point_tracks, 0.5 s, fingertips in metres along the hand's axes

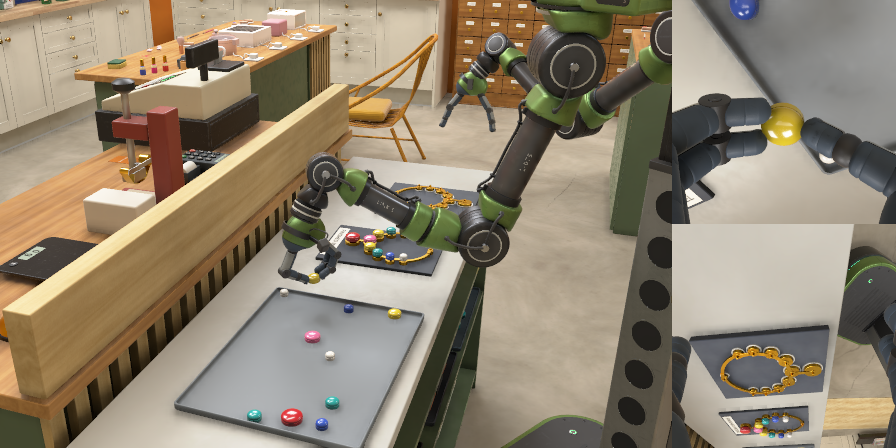R 391 -295 2173, -8 98 17, 95 13 -30, 126, tips 0 -75 146, 12 74 147, -12 74 147. L -46 115 1525, 17 86 48, -86 37 -35, 19, tips 0 19 130, 12 -16 130, -12 -17 130. Base. Camera 1608, 0 -91 -41
0: (471.3, 82.6, 2.153)
1: (442.4, 121.5, 2.195)
2: (491.6, 125.8, 2.152)
3 thumb: (0.000, -0.075, 0.146)
4 index: (0.012, 0.074, 0.147)
5 middle: (-0.012, 0.074, 0.147)
10: (302.0, 229.2, 1.467)
11: (305.0, 282.1, 1.518)
12: (321.1, 274.7, 1.532)
13 thumb: (0.000, 0.019, 0.130)
14 index: (0.012, -0.016, 0.130)
15 middle: (-0.012, -0.017, 0.130)
base: (0.000, 0.000, 0.000)

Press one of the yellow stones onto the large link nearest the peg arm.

0: (471.4, 82.6, 2.153)
1: (442.5, 121.4, 2.195)
2: (491.7, 125.8, 2.152)
10: (328.1, 214.1, 1.529)
11: (329.5, 265.6, 1.579)
12: (344.6, 260.6, 1.588)
13 thumb: (0.000, 0.017, 0.129)
14 index: (0.012, -0.014, 0.130)
15 middle: (-0.012, -0.015, 0.129)
